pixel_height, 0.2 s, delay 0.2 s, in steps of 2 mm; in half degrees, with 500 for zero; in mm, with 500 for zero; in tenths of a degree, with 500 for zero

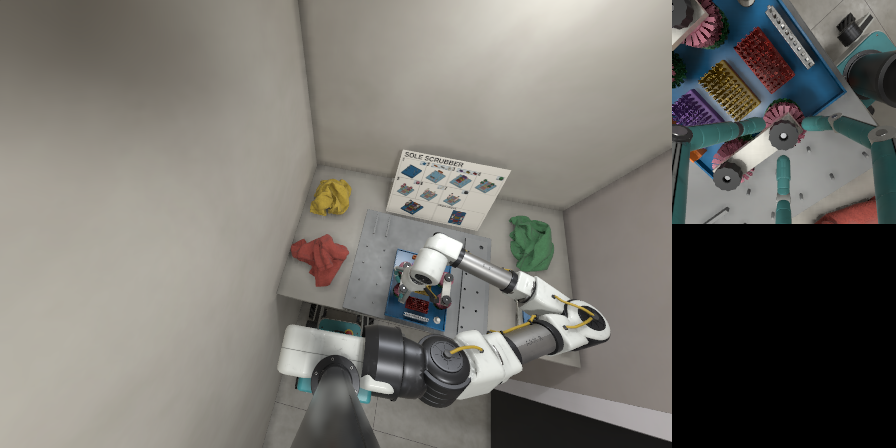R 244 995 183, 0 100 0, -100 0 -9, 45, tips 0 -29 199, 25 14 199, -25 13 199. Base. Camera 1908, 0 92 40, 100 1 0

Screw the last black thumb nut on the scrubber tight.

R403287457500441500501t500500501i500501500m499501501 B500500500
